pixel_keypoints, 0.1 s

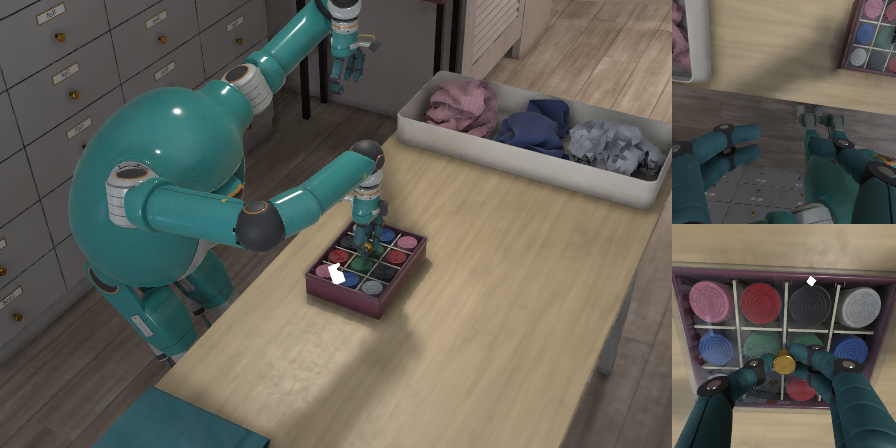R 69 50 1851, 3 79 61, 41 -57 71, 14, tips 0 -17 145, 12 14 146, -12 14 147. L 24 -324 1987, 2 79 62, -41 57 -71, 46, tips 0 32 130, 12 -31 131, -12 -31 131. Base. Camera 1262, -2 -79 -62

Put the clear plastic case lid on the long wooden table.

R530467500528536503532528497t500517492i500488495m500488495 L508233497504311498515295495t500500500i500500500m500500500 B500500500
